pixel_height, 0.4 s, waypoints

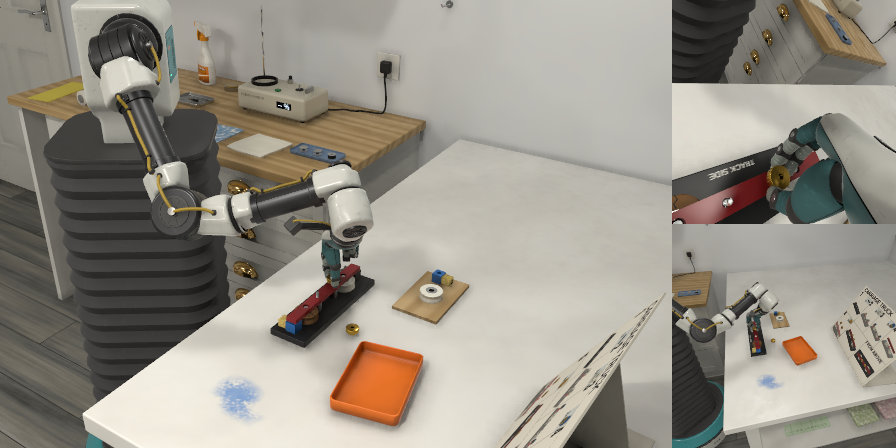R -1 762 1203, 0 100 0, -14 -1 99, 17, tips 15 30 124, 24 63 125, 6 62 125, -10 43 56, -22 42 51. Base. Camera 825, 0 47 88, 100 -1 0

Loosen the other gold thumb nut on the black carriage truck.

R333276063500500500508t500495499i500505500m500505500r500499500l501499501 B500500500
